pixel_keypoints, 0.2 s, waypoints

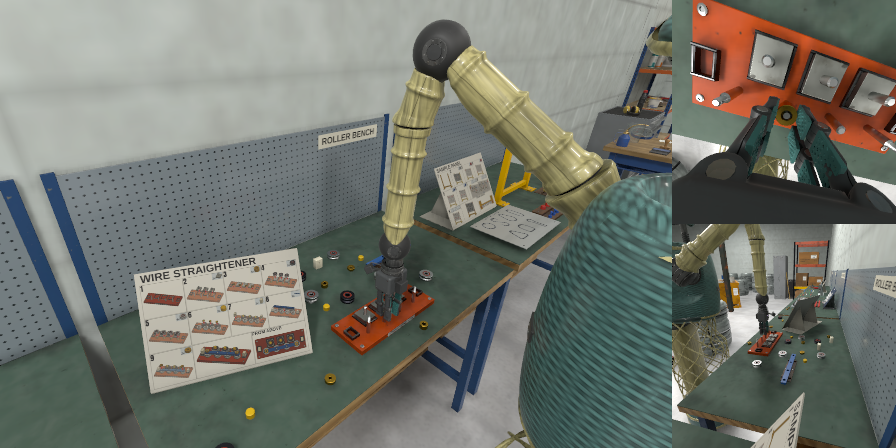R 157 260 1098, -1 88 47, 74 -31 59, 24. Base. Camera 808, 2 -89 -46

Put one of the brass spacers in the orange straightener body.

R554586509547637511554629506
